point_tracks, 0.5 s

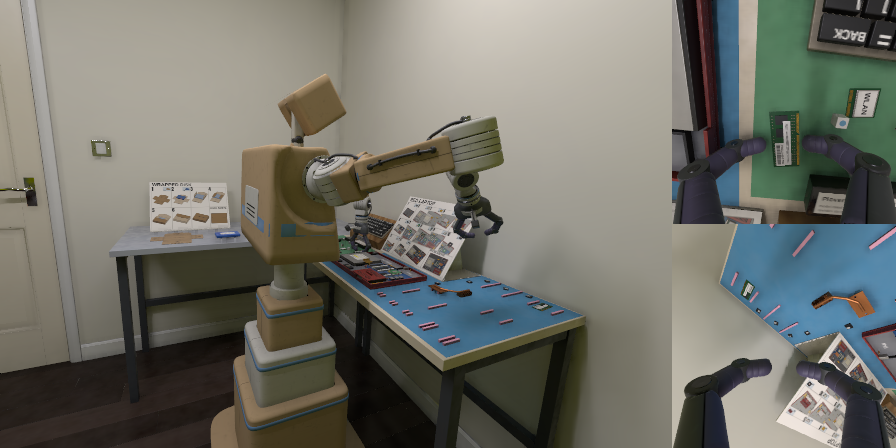R 426 36 908, 46 69 55, -86 21 46, 25, tips 0 -21 130, 0 20 131. L 112 136 1458, -4 98 19, -56 -18 81, 36, tips 0 27 130, 0 -26 130. Base. Camera 400, 4 -98 -19
0: (470.5, 205.7, 0.842)
1: (487.6, 233.6, 0.898)
2: (471.4, 236.5, 0.919)
3: (0.000, -0.021, 0.130)
4: (0.000, 0.020, 0.131)
10: (359.9, 226.8, 1.435)
11: (354.9, 250.1, 1.480)
12: (362.3, 253.1, 1.435)
13: (0.000, 0.027, 0.130)
14: (0.000, -0.026, 0.130)
base: (0.000, 0.000, 0.000)

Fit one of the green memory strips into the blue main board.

0: (470.5, 205.7, 0.842)
1: (487.7, 233.6, 0.898)
2: (471.4, 236.5, 0.919)
3: (0.000, -0.022, 0.130)
10: (360.0, 226.8, 1.436)
11: (355.7, 250.4, 1.476)
12: (361.7, 252.8, 1.439)
13: (0.000, 0.021, 0.130)
14: (0.000, -0.021, 0.130)
